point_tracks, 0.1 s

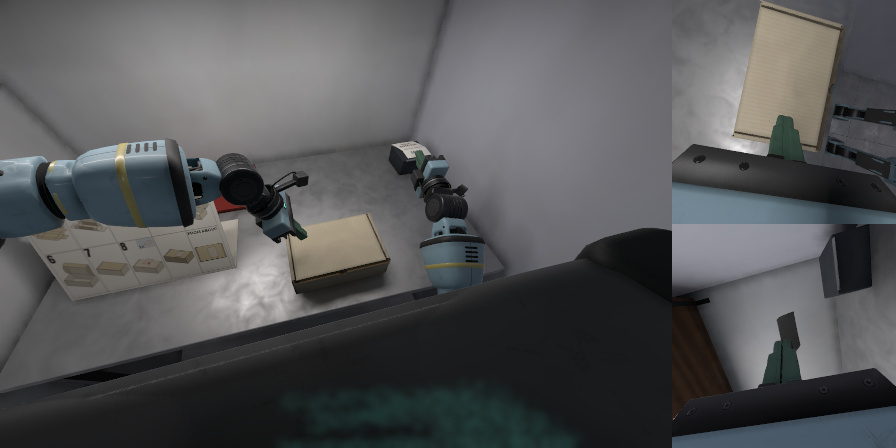R 245 -201 662, -9 -80 60, 0 60 80, 0. L -84 25 546, 40 49 78, 25 76 -60, 0. Base. Head -14 52. Camera 601, 0 -62 -79
0: (432.0, 182.9, 0.590)
1: (418.9, 151.9, 0.654)
2: (416.9, 157.7, 0.670)
10: (269.7, 206.3, 0.452)
11: (301.0, 236.4, 0.540)
12: (299.7, 229.9, 0.552)
base: (0.000, 0.000, 0.000)
head: (-0.243, 0.907)

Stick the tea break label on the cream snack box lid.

0: (425.3, 186.4, 0.588)
1: (414.0, 154.7, 0.651)
2: (412.1, 160.4, 0.667)
10: (269.7, 206.3, 0.453)
11: (301.0, 236.4, 0.540)
12: (299.7, 230.0, 0.552)
head: (-0.242, 0.907)
